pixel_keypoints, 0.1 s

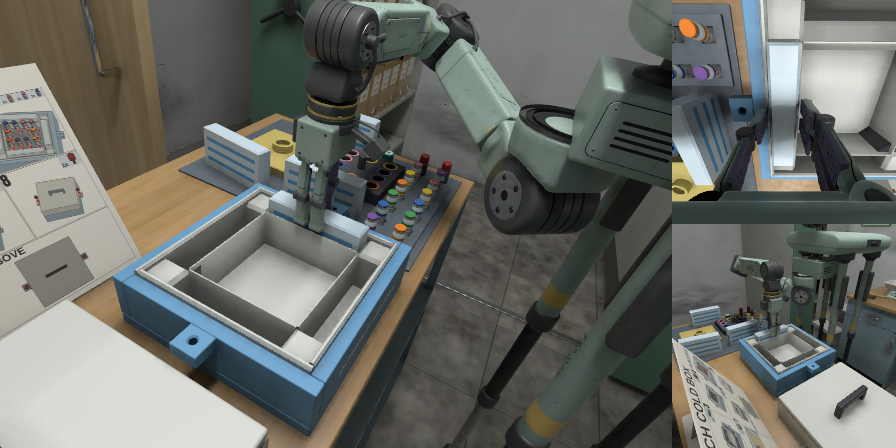R -27 -23 613, -13 80 58, -47 47 -75, 41. Base. Camera 1260, 13 -80 -58

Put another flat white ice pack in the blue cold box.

R493347484492449486472474485
